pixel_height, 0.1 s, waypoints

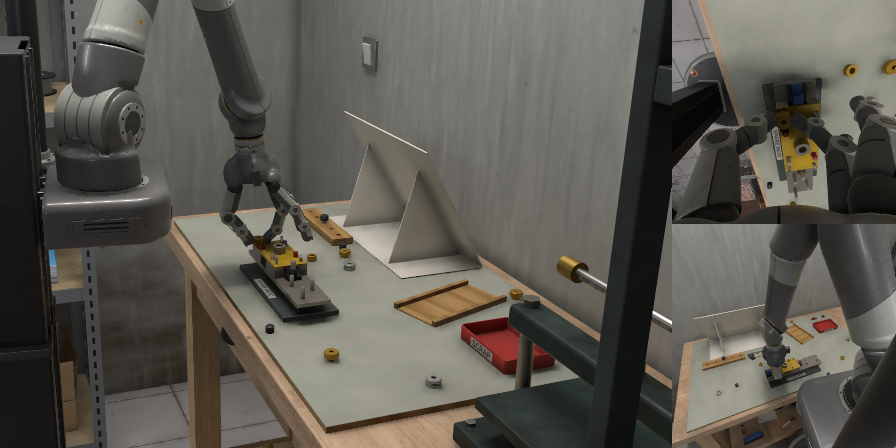R -142 605 1726, 9 100 3, 97 -9 23, 17, tips 0 -22 175, 30 94 176, 0 19 178, -30 95 176. Base. Camera 707, 1 32 95, 100 -3 0

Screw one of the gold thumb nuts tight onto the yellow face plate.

R257233102500503500486t500526488i500500500m500460477r500500500
